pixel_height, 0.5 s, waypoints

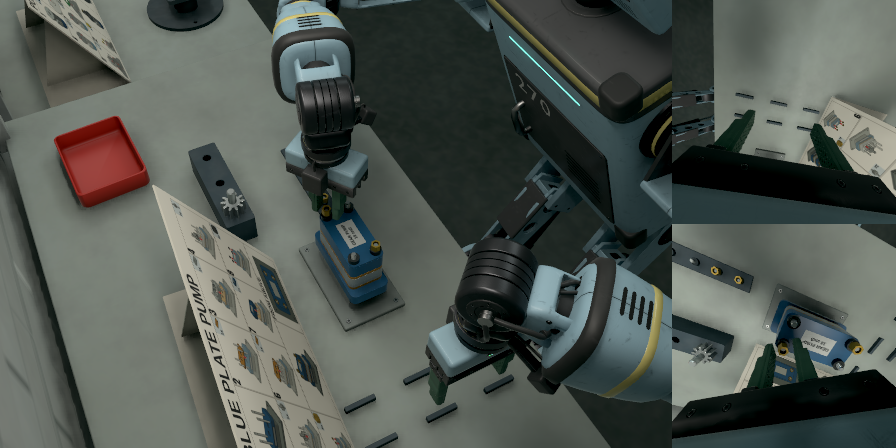R -22 843 687, 0 100 0, 88 0 -48, 25. L 152 795 378, 1 100 0, -89 0 -45, 78. Base. Camera 992, -1 79 61, 100 1 0

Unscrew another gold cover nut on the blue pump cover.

R326205149500629500500 L468377197
